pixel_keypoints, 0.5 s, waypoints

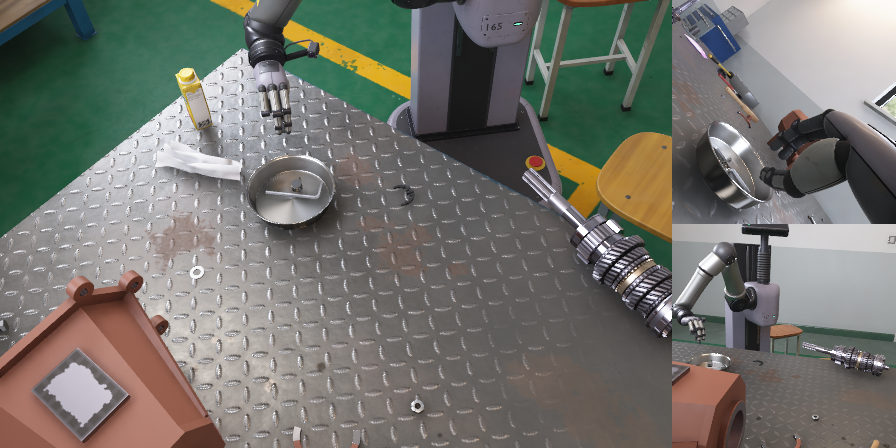R -89 -164 1166, 12 97 21, 6 20 -98, 18, tips 13 24 104, 20 55 105, 5 55 105, -8 34 56. Camera 930, -8 -59 -80

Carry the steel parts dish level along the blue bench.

R433210479t499500500m500500500r500500500
